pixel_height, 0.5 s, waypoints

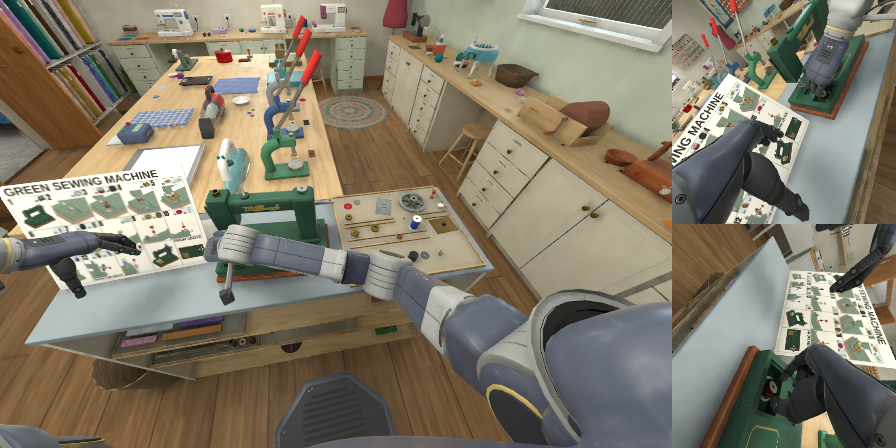R -287 549 339, 4 89 45, -99 0 10, 14, tips 15 27 125, 15 67 126, 6 44 74, -10 41 66, -21 39 60. L -507 450 243, 0 100 0, -45 0 -89, 96, tips 15 12 123, 21 -106 124, 4 -106 125, -13 -107 122, -28 -104 102. Base. Head -11 50. Camera 625, 0 76 64, 100 0 0

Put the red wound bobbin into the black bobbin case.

R234255073500500500499t500500500i500500500m500500500r500500500l500500500 L108269174500500500500 B500500500
